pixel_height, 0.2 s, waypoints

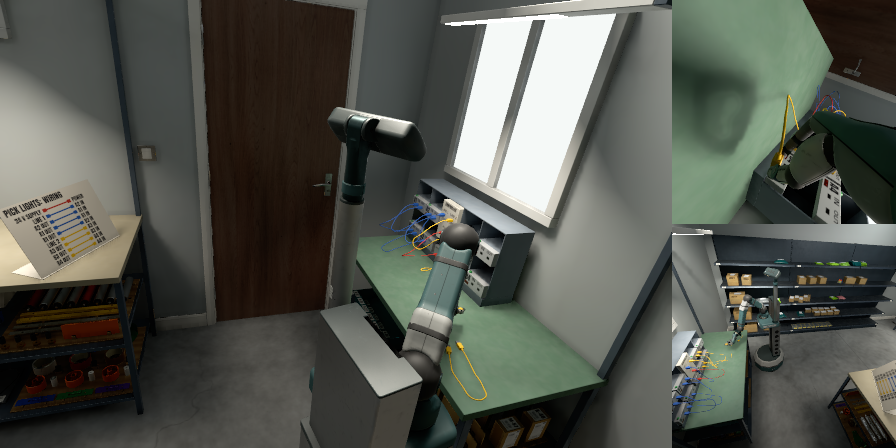R 554 842 1157, 84 44 33, -44 17 88, 5, tips 16 32 125, 16 58 126, 7 45 62. Base. Camera 918, 4 41 91, 100 -10 0

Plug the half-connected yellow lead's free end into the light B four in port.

R457298086509503504495t501510497i501491497m500500500 B500500500
